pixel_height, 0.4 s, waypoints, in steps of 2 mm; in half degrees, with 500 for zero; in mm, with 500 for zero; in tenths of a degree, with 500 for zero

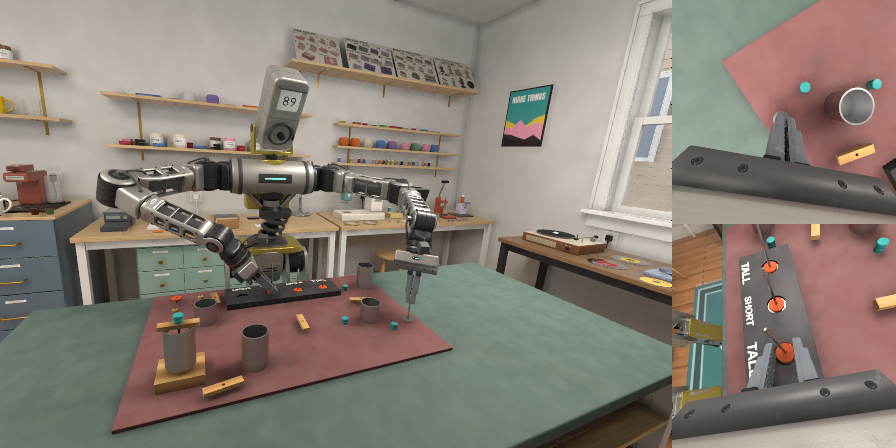R -166 388 833, 62 74 26, 38 0 -92, 24. L 217 359 749, -13 94 -32, -93 0 38, 2. Base. Camera 1269, 1 22 98, 100 -6 0

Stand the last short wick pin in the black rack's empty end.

R270287441500500500511 L409298455500500500498
